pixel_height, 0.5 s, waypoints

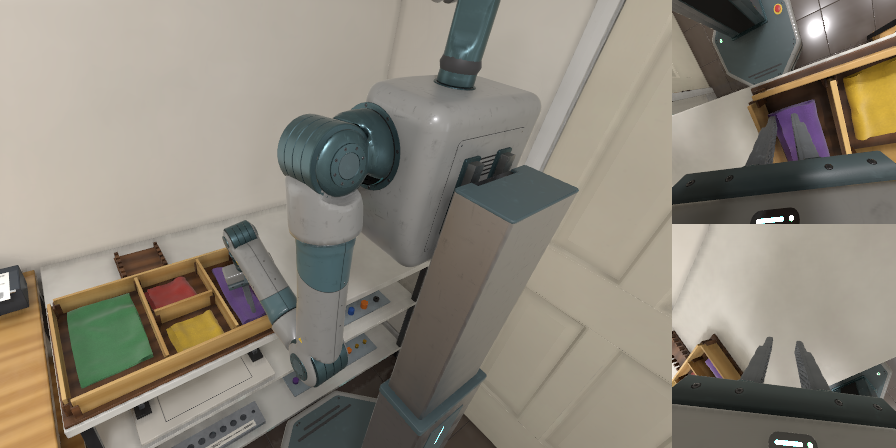R 96 726 1021, -37 93 8, 90 38 -21, 40. L -124 811 747, 16 98 8, -88 18 -43, 27. Base. Camera 855, 7 56 83, 99 -12 0

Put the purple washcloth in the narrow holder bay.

R337232129 L259303047500500500504 B500500500
